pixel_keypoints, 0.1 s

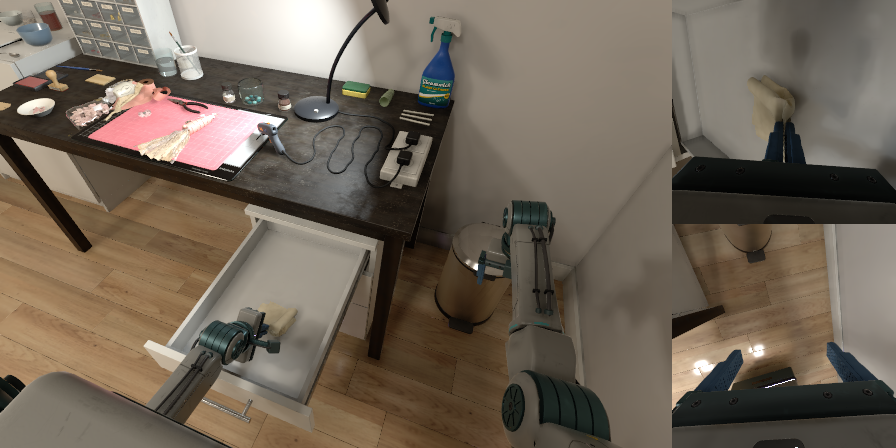R 395 143 835, 14 73 67, 86 24 -45, 110. L -185 267 922, 20 15 97, -27 96 -10, 2. Head 21 46. Camera 1371, 0 -69 -72

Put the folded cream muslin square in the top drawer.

R679538500 L405668500425663500428651500
